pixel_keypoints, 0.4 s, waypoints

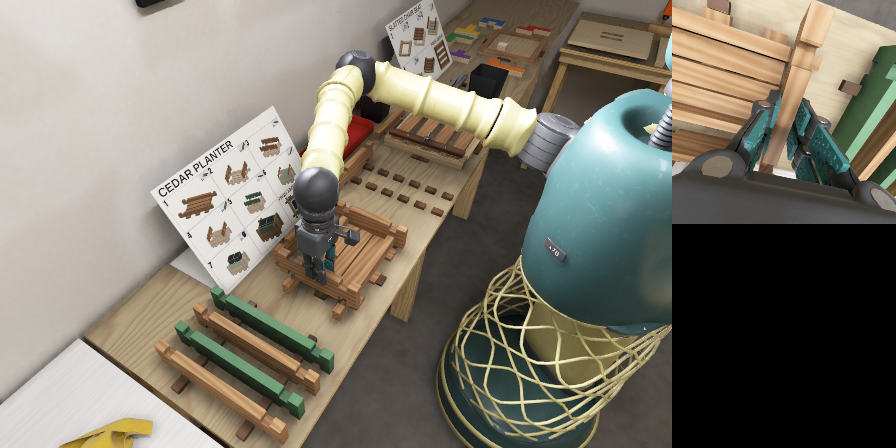R -36 102 946, 0 71 71, -53 60 -60, 18. Camera 854, 0 -71 -71

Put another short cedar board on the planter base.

R482517510485568503480576515
